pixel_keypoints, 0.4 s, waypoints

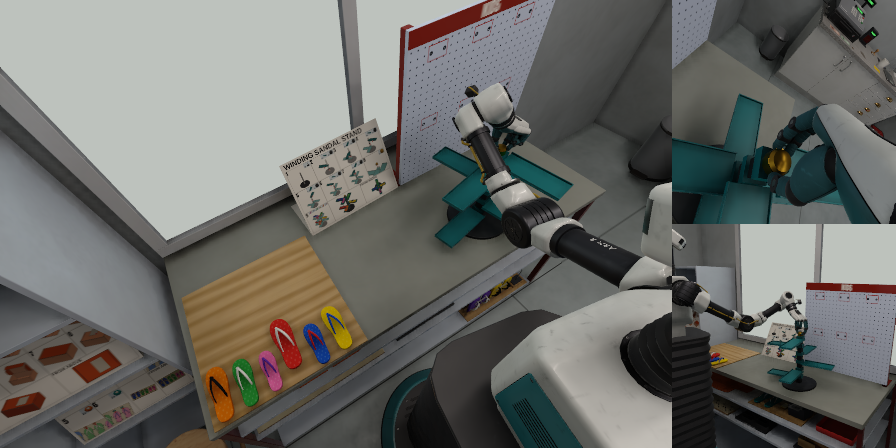R 498 -231 971, 12 60 79, 91 -38 16, 25, tips 14 26 124, 24 65 126, 6 66 125, -10 41 57, -22 41 52. Base. Camera 1025, -12 -60 -79

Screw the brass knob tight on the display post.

R676332500658386504669383495t504515496i498490497m500495498r499501499l500500500 B500500500
